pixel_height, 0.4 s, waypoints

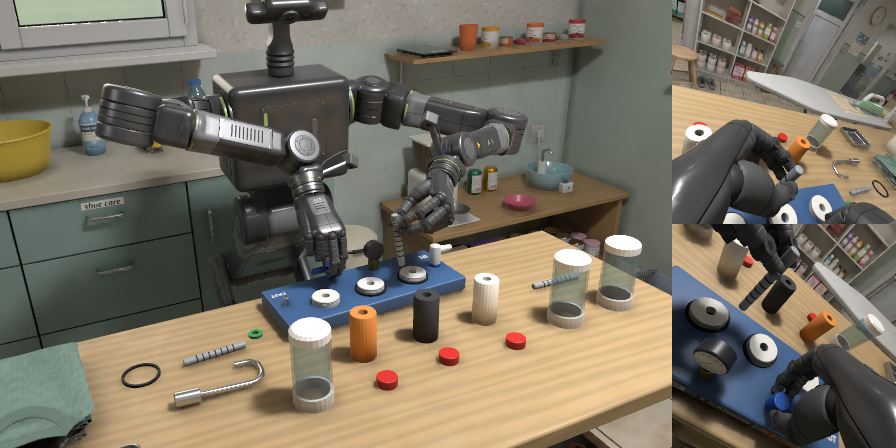R -26 518 1031, 0 100 0, 41 0 -91, 12, tips 15 30 124, 24 59 126, 6 56 125, -10 43 56, -22 42 51. L 97 424 1004, -81 46 -36, -41 0 91, 6, tips 14 -36 124, 23 -57 125, 6 -57 125, -10 -43 56, -22 -42 51. Camera 576, -1 39 92, 100 3 0

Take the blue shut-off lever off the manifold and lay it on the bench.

R330266057500500500488t502513496i498490496m500495498r500500500l501499501 L437219152513500473494t501480492i498510496m499509495r500500500l500500500
